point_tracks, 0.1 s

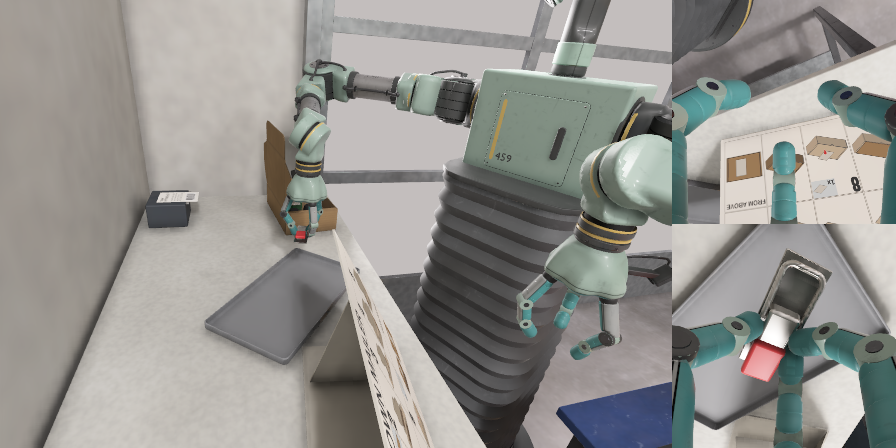R -77 17 920, -9 89 44, 99 12 -6, 16, tips 0 -24 147, 7 8 141, -8 11 143. L 316 154 530, -8 89 45, 36 45 -82, 52, tips 0 34 147, 30 -17 147, -30 -17 147. Base. Camera 549, 8 -89 -44
0: (306.4, 184.5, 0.868)
1: (296.7, 229.0, 0.921)
2: (311.0, 230.9, 0.919)
3: (0.000, -0.024, 0.147)
4: (0.007, 0.008, 0.141)
5: (-0.008, 0.011, 0.143)
10: (588.9, 259.8, 0.476)
11: (578.8, 349.2, 0.501)
12: (535.8, 314.4, 0.560)
13: (0.000, 0.034, 0.147)
14: (0.030, -0.017, 0.147)
15: (-0.030, -0.017, 0.147)
base: (0.000, 0.000, 0.000)

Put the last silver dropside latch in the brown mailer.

0: (320.3, 173.8, 0.934)
1: (313.5, 216.5, 0.987)
2: (321.5, 216.9, 0.988)
3: (0.000, -0.010, 0.141)
4: (0.006, 0.003, 0.139)
5: (-0.004, 0.002, 0.139)
10: (589.0, 259.6, 0.476)
11: (579.1, 349.1, 0.500)
12: (535.7, 314.1, 0.560)
